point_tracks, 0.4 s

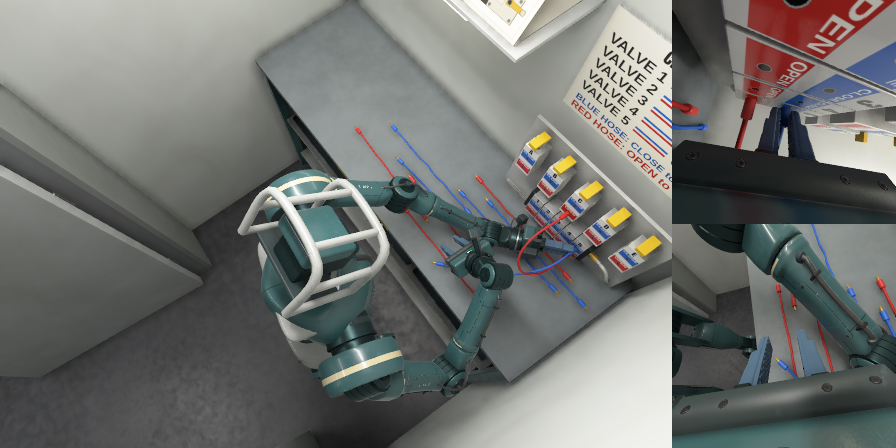R 319 55 1263, -29 -32 90, 83 -55 7, 32. L 642 72 1257, 91 20 -36, -23 -49 -84, 11. Base. Camera 1393, -12 -34 -93
0: (474.2, 260.1, 1.155)
1: (442.2, 248.2, 1.261)
2: (457.5, 237.7, 1.265)
10: (521.3, 239.8, 1.300)
11: (568.5, 246.6, 1.244)
12: (566.1, 251.5, 1.270)
base: (0.000, 0.000, 0.000)

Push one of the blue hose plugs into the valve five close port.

0: (468.0, 266.3, 1.231)
1: (438.2, 265.1, 1.340)
2: (449.7, 252.3, 1.348)
10: (521.0, 240.2, 1.300)
11: (567.6, 248.0, 1.248)
12: (566.1, 251.2, 1.265)
